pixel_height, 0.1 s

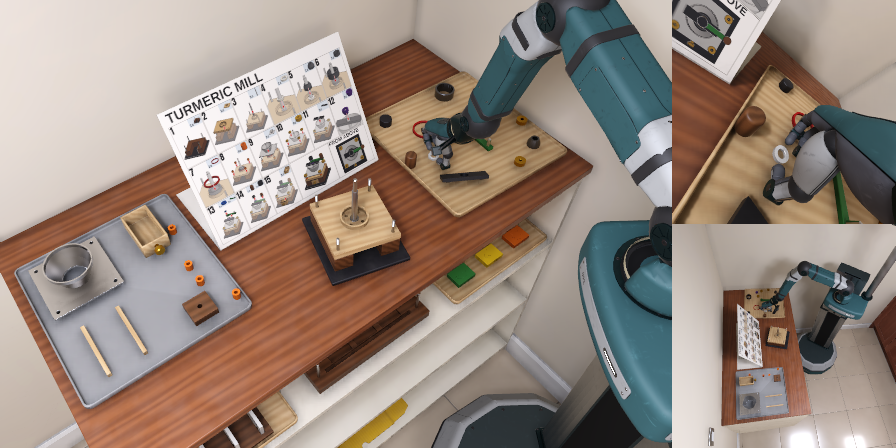R 217 1026 1004, 0 100 0, -36 0 93, 21, tips 16 22 106, 17 72 108, 6 43 74. Base. Camera 1029, -1 78 62, 100 1 0

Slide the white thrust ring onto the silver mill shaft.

R433157001500500500501t500500500i499500499m500500499 B500500500
